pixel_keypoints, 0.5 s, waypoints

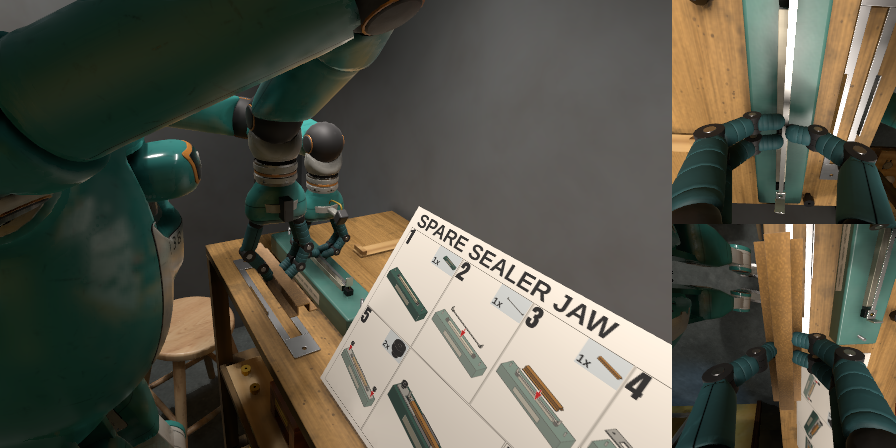R -91 71 641, -5 91 42, 87 -17 46, 13, tips 0 -15 145, 12 14 145, -12 14 145. L -33 66 839, -5 91 42, -88 17 -45, 0, tips 0 10 129, 12 -7 131, -12 -7 130. Base. Camera 486, 5 -91 -42

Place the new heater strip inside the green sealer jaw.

R440459500435569505446564495t500535478i500475488m500475488 L487469503481551504488549501t500495497i500503498m500503498 B500500500
